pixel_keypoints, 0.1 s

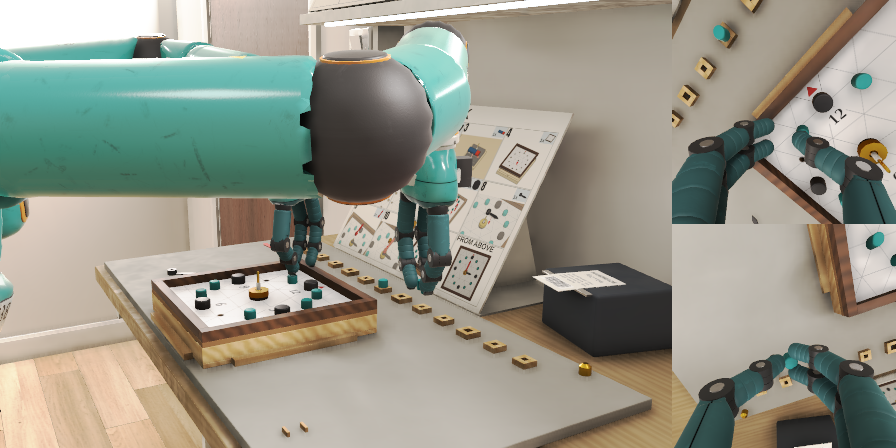R 97 59 780, 1 96 29, -21 -28 94, 2, tips 0 -7 145, 12 12 146, -12 12 146. L -53 48 985, 5 94 34, -38 33 -87, 16, tips 0 16 145, 12 -17 147, -12 -17 146. Base. Camera 337, -1 -97 -22

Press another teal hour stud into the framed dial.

R532418519532580522530571516t500507497i500496499m500494498 L458414500456549494470531505t500509502i500496500m500496500 B500500500
